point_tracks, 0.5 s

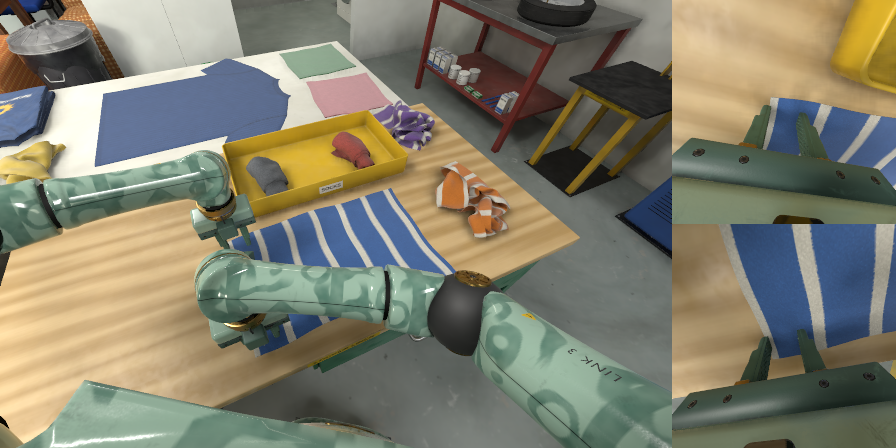R -135 205 529, 0 62 79, 92 -31 24, 36. L -226 43 655, 0 61 80, 91 -33 25, 36. Base. Head 10 52. Camera 1406, 0 -62 -79
0: (245.7, 309.7, 0.434)
1: (246.7, 340.6, 0.522)
2: (276.5, 328.3, 0.536)
10: (219.2, 207.8, 0.560)
11: (248.0, 237.8, 0.662)
12: (223.6, 246.3, 0.648)
base: (0.000, 0.000, 0.000)
head: (0.173, 0.907)

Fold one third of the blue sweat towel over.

0: (248.8, 309.1, 0.437)
1: (251.7, 338.9, 0.526)
2: (276.0, 328.9, 0.537)
10: (220.8, 208.1, 0.563)
11: (247.1, 238.8, 0.663)
12: (227.9, 245.5, 0.652)
